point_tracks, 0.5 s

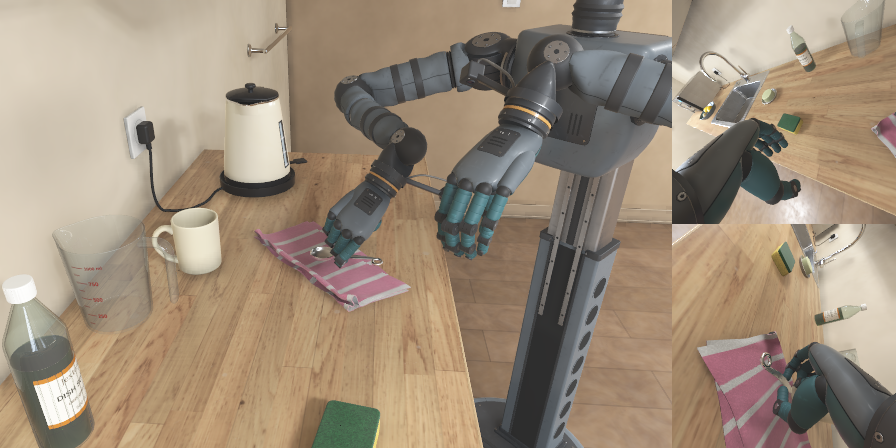R 11 62 914, -39 71 59, -44 42 -80, 2, tips 18 34 106, 19 58 107, 6 44 65, -10 42 58, -21 41 52. L 165 12 659, 0 89 46, 76 -30 57, 51, tips 15 -14 125, 21 -80 125, 4 -80 125, -13 -80 122, -28 -82 109. Camera 519, 1 -88 -47
0: (371.1, 208.1, 0.844)
1: (343.9, 256.2, 0.923)
2: (338.4, 262.1, 0.906)
3: (0.018, 0.034, 0.106)
4: (0.019, 0.058, 0.107)
5: (0.006, 0.044, 0.065)
6: (-0.010, 0.042, 0.058)
7: (-0.021, 0.041, 0.052)
10: (480.8, 139.6, 0.603)
11: (485.6, 224.2, 0.679)
12: (450.1, 242.0, 0.638)
13: (0.015, -0.014, 0.125)
14: (0.021, -0.080, 0.125)
15: (0.004, -0.080, 0.125)
16: (-0.013, -0.080, 0.122)
17: (-0.028, -0.082, 0.109)

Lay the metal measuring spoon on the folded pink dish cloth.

0: (372.4, 224.7, 0.866)
1: (345.9, 270.2, 0.945)
2: (340.8, 275.8, 0.929)
3: (0.018, 0.037, 0.105)
4: (0.019, 0.056, 0.107)
5: (0.006, 0.044, 0.067)
6: (-0.010, 0.041, 0.060)
7: (-0.021, 0.040, 0.054)
10: (480.7, 139.3, 0.603)
11: (485.6, 223.9, 0.679)
12: (450.0, 241.7, 0.639)
14: (0.020, -0.080, 0.124)
17: (-0.028, -0.082, 0.110)
